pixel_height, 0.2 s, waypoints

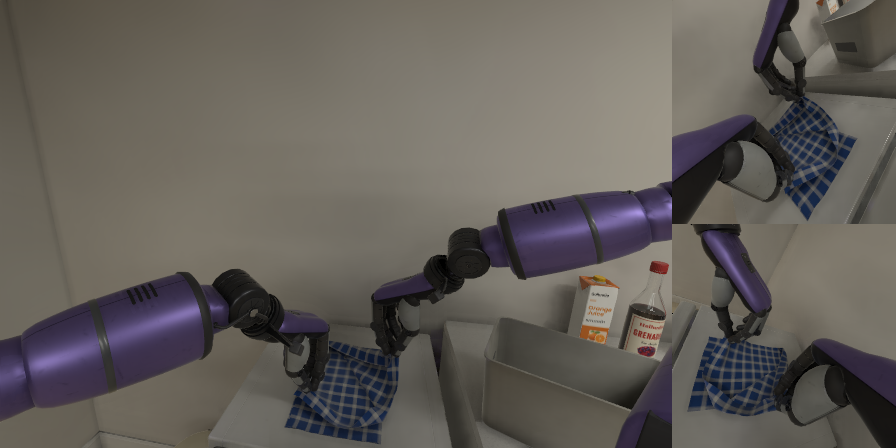R 158 508 704, 0 100 0, -70 0 71, 0, tips 27 77 214, 36 99 219, 7 97 217, -22 95 213, -49 99 191. L -66 557 630, 2 100 3, -53 3 -85, 0, tips 27 -80 213, 37 -94 218, 8 -95 217, -22 -93 213, -49 -97 191. Head -35 13. Camera 639, 0 24 97, 100 -1 0

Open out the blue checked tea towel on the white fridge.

R393347131500500500501t503521492i499485495m500496498r500500500l500500500 L306383082t503483493i499513495m500504498r500500500l500500500 E503495
